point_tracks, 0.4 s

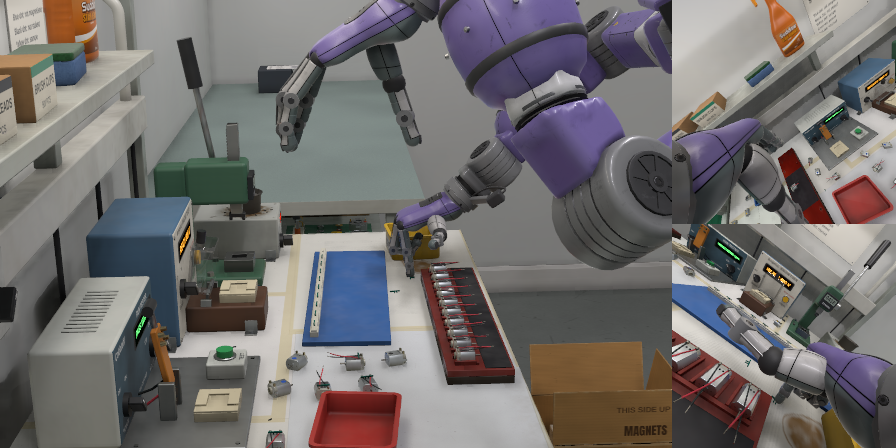R 123 76 1705, -16 95 28, -99 -15 -5, 0, tips 120 34 39, 18 45 124, 6 44 74, -10 40 66. L 15 -87 1001, 2 96 28, 100 -1 -6, 96, tips 15 12 123, 21 -106 124, 4 -106 125, -13 -107 122. Base. Camera 570, -3 -96 -28
0: (422.6, 200.0, 1.672)
1: (414.9, 269.7, 1.706)
2: (403.1, 267.9, 1.705)
3: (0.120, 0.034, 0.039)
4: (0.018, 0.045, 0.124)
5: (0.006, 0.044, 0.074)
6: (-0.010, 0.040, 0.066)
10: (348.3, 9.0, 0.967)
11: (410.3, 133.3, 0.998)
12: (291.7, 134.8, 1.005)
13: (0.015, 0.012, 0.123)
14: (0.021, -0.106, 0.124)
15: (0.004, -0.106, 0.125)
16: (-0.013, -0.107, 0.122)
base: (0.000, 0.000, 0.000)

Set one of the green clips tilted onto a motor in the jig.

0: (422.1, 199.4, 1.680)
1: (414.7, 268.7, 1.714)
2: (402.6, 266.8, 1.713)
4: (0.017, 0.048, 0.124)
5: (0.006, 0.044, 0.075)
10: (348.1, 9.1, 0.968)
11: (410.2, 133.3, 0.998)
12: (291.5, 134.9, 1.005)
